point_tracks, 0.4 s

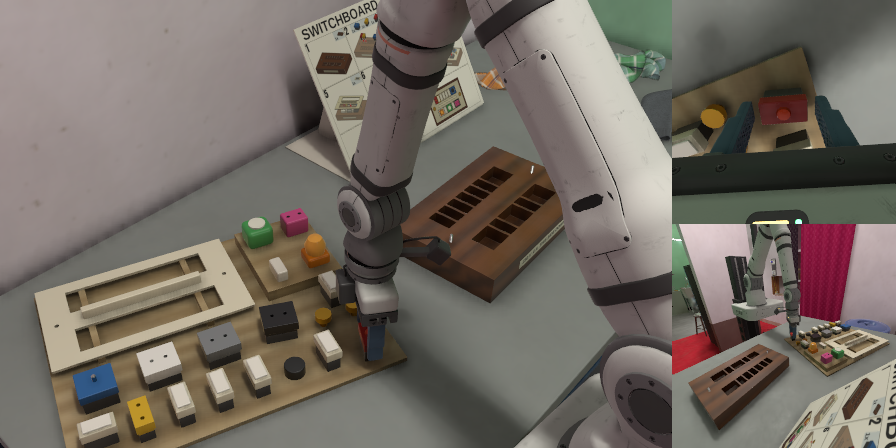R 47 152 1003, 1 78 62, 17 61 -77, 60. Base. Camera 788, -1 -78 -62
0: (370.6, 267.8, 0.928)
1: (363.0, 311.6, 1.034)
2: (374.8, 353.3, 0.972)
base: (0.000, 0.000, 0.000)

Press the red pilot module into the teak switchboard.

0: (370.4, 267.9, 0.929)
1: (364.6, 318.5, 1.024)
2: (372.7, 345.9, 0.983)
